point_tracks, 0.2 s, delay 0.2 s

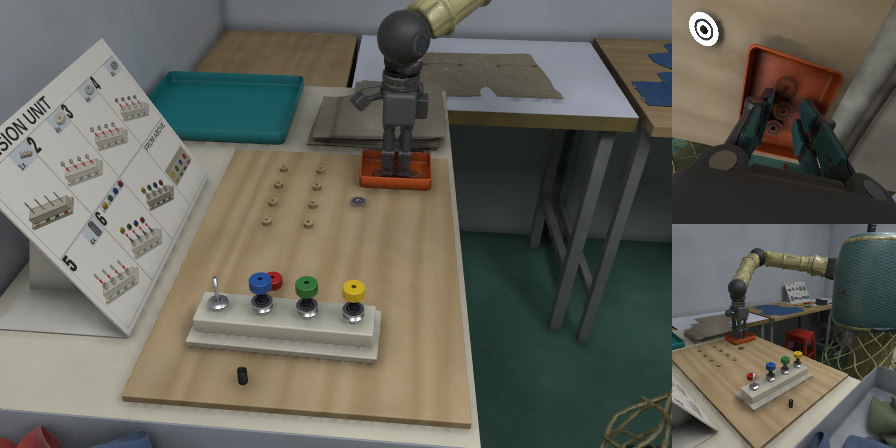R 110 -116 1168, 0 81 58, 10 -58 81, 34. Base. Camera 1426, 0 -81 -58
0: (398.7, 99.4, 1.098)
1: (394.5, 167.3, 1.146)
2: (395.2, 152.7, 1.189)
base: (0.000, 0.000, 0.000)

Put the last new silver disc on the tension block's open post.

0: (397.9, 86.5, 1.081)
1: (393.6, 156.7, 1.126)
2: (394.4, 140.7, 1.175)
